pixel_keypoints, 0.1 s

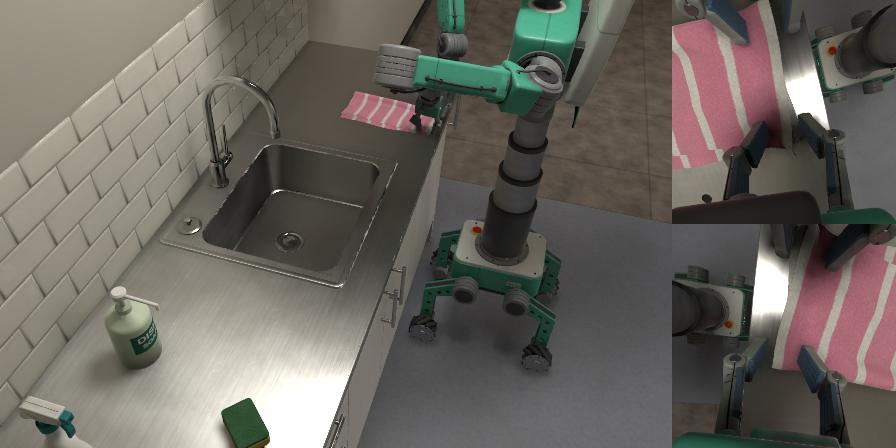R 326 -365 2002, -15 85 51, -92 -30 24, 36. L 285 -301 1935, 6 52 85, 92 30 -24, 36. Base. Camera 1124, -1 -73 -69

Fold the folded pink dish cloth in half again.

R606280503602336504592331502 L590320503595362504581356502 B500500500
